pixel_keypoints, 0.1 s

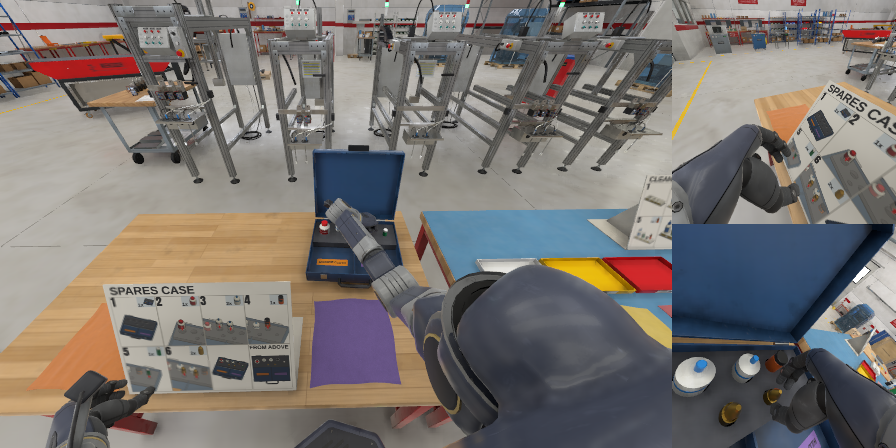R 115 39 907, 14 70 70, 75 -54 39, 26, tips 15 27 124, 24 68 125, 6 67 125, -10 41 63, -22 40 57. L -368 303 404, 3 22 97, 100 3 -3, 39, tips 15 -20 124, 24 -74 126, 6 -74 125, -10 -40 66, -22 -39 59. Base. Head -32 42. Camera 704, 0 -74 -67

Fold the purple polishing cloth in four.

R526473477523513476533501482t499500500i500500500m500500500r500500501l500500501 L211819500313750500280747501t500499500i500500500m500500500r500500499l500500500 B500500500
